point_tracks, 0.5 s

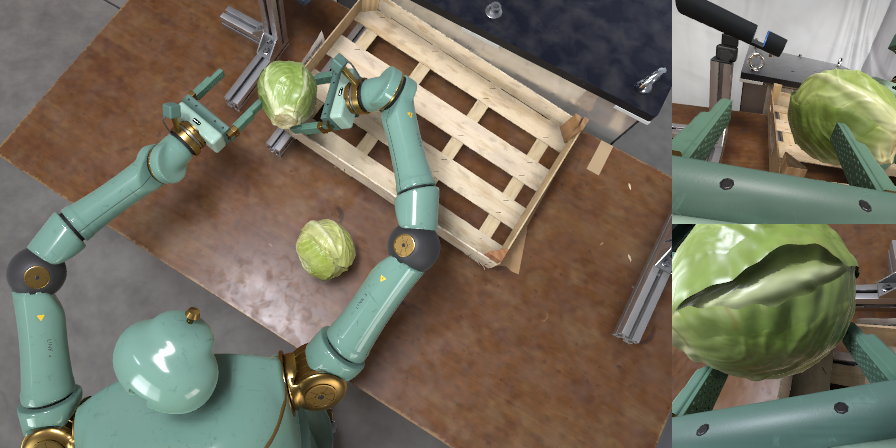R -66 -248 1084, -82 -2 57, 23 -92 30, 105. L -197 -266 1044, 65 -73 22, 76 63 -18, 95. Camera 1912, 0 -28 -96
0: (351.8, 97.0, 1.016)
1: (295.7, 129.9, 1.066)
2: (310.7, 78.5, 1.103)
10: (193.9, 131.3, 1.018)
11: (257.5, 107.0, 1.034)
12: (215.8, 73.4, 1.054)

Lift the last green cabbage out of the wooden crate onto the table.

0: (300.9, 120.3, 1.007)
1: (246.8, 152.7, 1.054)
2: (261.0, 100.8, 1.090)
10: (146.1, 152.5, 1.016)
11: (210.3, 126.9, 1.034)
12: (168.2, 93.6, 1.054)
